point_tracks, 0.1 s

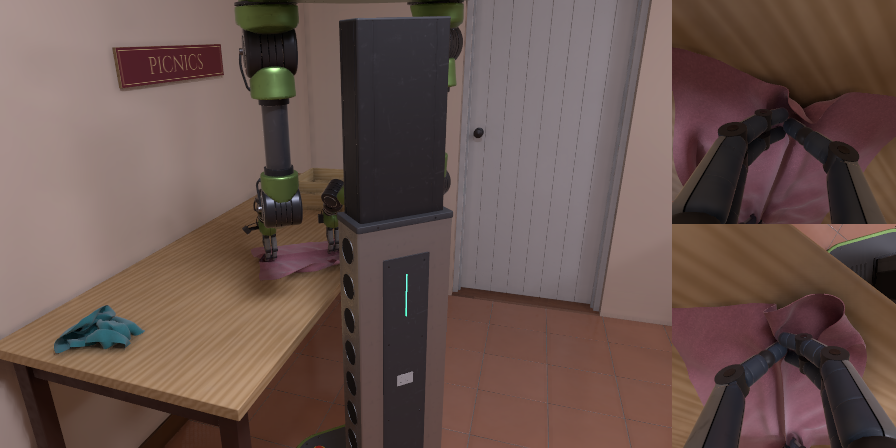R -14 87 1805, 3 94 34, 25 33 -91, 0, tips 0 -5 145, 12 2 146, -12 6 147. L -231 113 1760, 4 94 34, -38 -30 88, 0, tips 0 8 144, 12 -4 147, -12 -5 147. Base. Camera 726, -3 -94 -34
0: (330.1, 215.6, 1.764)
1: (330.4, 246.2, 1.814)
2: (331.7, 248.3, 1.796)
3: (0.000, -0.005, 0.145)
4: (0.012, 0.002, 0.146)
5: (-0.012, 0.006, 0.147)
10: (265.8, 223.0, 1.719)
11: (267.9, 254.3, 1.769)
12: (269.4, 256.3, 1.751)
13: (0.000, 0.008, 0.144)
14: (0.012, -0.004, 0.147)
15: (-0.012, -0.005, 0.147)
base: (0.000, 0.000, 0.000)

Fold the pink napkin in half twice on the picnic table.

0: (329.7, 209.1, 1.757)
1: (330.4, 240.2, 1.806)
2: (331.7, 242.2, 1.788)
3: (0.000, 0.005, 0.141)
4: (0.012, -0.003, 0.143)
5: (-0.012, -0.005, 0.142)
10: (265.0, 216.6, 1.711)
11: (267.1, 248.2, 1.761)
12: (268.6, 250.2, 1.743)
13: (0.000, 0.000, 0.141)
14: (0.012, 0.004, 0.143)
15: (-0.012, 0.004, 0.143)
